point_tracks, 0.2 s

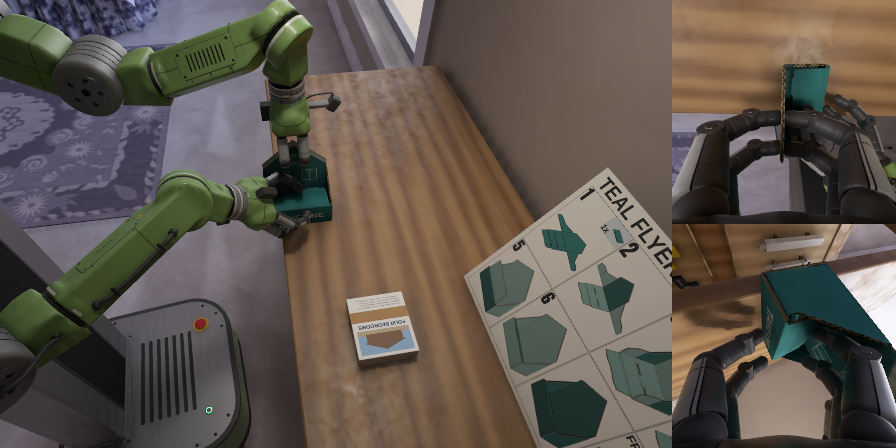R -82 -38 813, 58 -1 82, -32 -93 21, 51, tips 19 -28 146, 18 39 148, -18 29 147, -18 -28 146. L -83 -128 800, -1 61 79, 15 79 -60, 0, tips 18 5 129, 18 -9 129, -18 -9 129, -18 6 127. Base. Camera 1406, 1 -63 -78
0: (249.1, 202.2, 0.715)
1: (299.3, 220.5, 0.805)
2: (288.9, 188.0, 0.820)
3: (0.019, -0.028, 0.146)
4: (0.018, 0.039, 0.148)
5: (-0.018, 0.029, 0.147)
6: (-0.018, -0.028, 0.146)
10: (288.0, 107.6, 0.704)
11: (293.6, 161.8, 0.794)
12: (292.7, 154.8, 0.806)
13: (0.018, 0.005, 0.129)
14: (0.018, -0.009, 0.129)
15: (-0.018, -0.009, 0.129)
16: (-0.018, 0.006, 0.127)
base: (0.000, 0.000, 0.000)

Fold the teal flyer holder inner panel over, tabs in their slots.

0: (251.5, 201.7, 0.718)
1: (300.2, 221.0, 0.809)
2: (290.6, 191.0, 0.825)
4: (0.018, 0.034, 0.148)
6: (-0.018, -0.028, 0.147)
10: (287.9, 110.6, 0.709)
11: (293.0, 164.4, 0.798)
12: (292.1, 157.4, 0.810)
13: (0.019, -0.008, 0.117)
14: (0.019, 0.011, 0.116)
15: (-0.017, 0.011, 0.118)
16: (-0.017, -0.013, 0.111)
